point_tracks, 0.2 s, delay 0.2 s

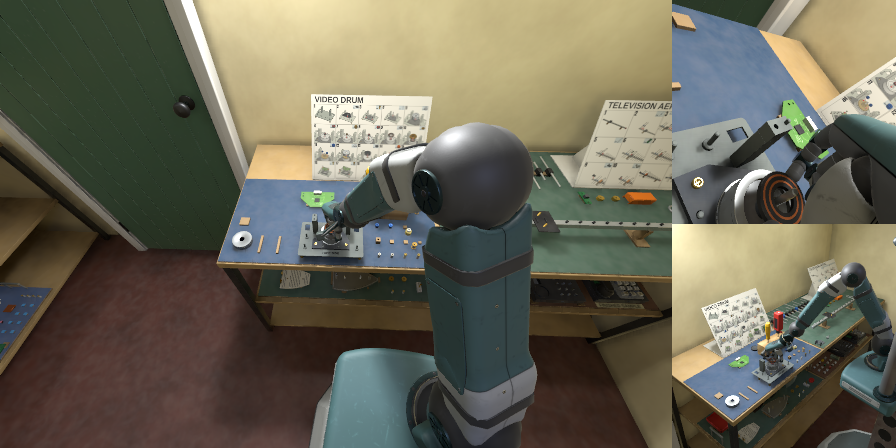R -13 16 822, -1 60 80, -37 -75 55, 25, tips 16 19 107, 17 72 108, 6 45 63. Base. Head 10 53. Camera 729, 0 -60 -80
0: (330.4, 202.4, 0.726)
1: (333.4, 233.7, 0.810)
2: (328.2, 222.6, 0.834)
3: (0.016, 0.019, 0.107)
4: (0.017, 0.072, 0.108)
5: (0.006, 0.045, 0.063)
base: (0.000, 0.000, 0.000)
head: (0.177, 0.923)

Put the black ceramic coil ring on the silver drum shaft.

0: (330.6, 203.8, 0.729)
1: (332.6, 232.8, 0.817)
2: (329.1, 225.6, 0.834)
3: (0.016, 0.026, 0.105)
4: (0.018, 0.062, 0.104)
head: (0.174, 0.923)
